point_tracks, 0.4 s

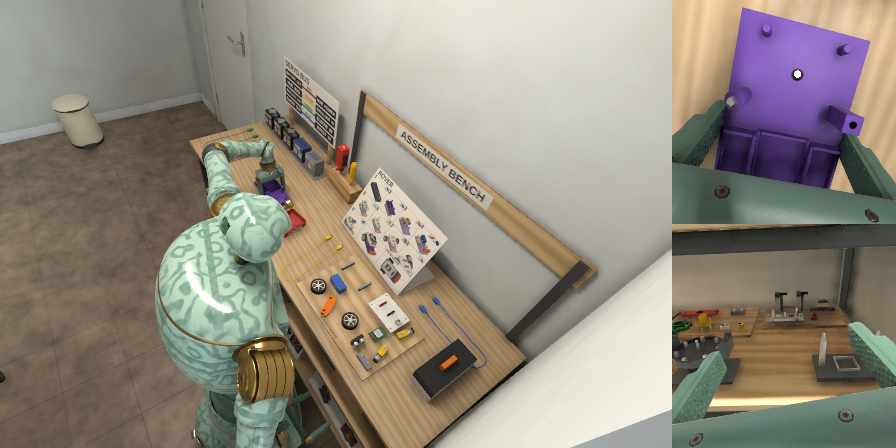R -63 612 1198, 81 -32 49, 58 51 -64, 110. L -285 -144 1643, 6 81 59, -83 37 -42, 95. Base. Camera 2033, 9 -67 -74
0: (283.9, 430.0, 1.140)
1: (305.6, 392.6, 1.240)
2: (327.1, 425.4, 1.157)
10: (267.6, 167.4, 1.573)
11: (260.4, 195.4, 1.619)
12: (283.4, 187.1, 1.668)
base: (0.000, 0.000, 0.000)

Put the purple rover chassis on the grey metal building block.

0: (283.9, 430.1, 1.140)
1: (305.6, 392.6, 1.240)
2: (327.2, 425.5, 1.157)
10: (267.7, 169.1, 1.580)
11: (261.7, 196.6, 1.629)
12: (282.3, 189.0, 1.673)
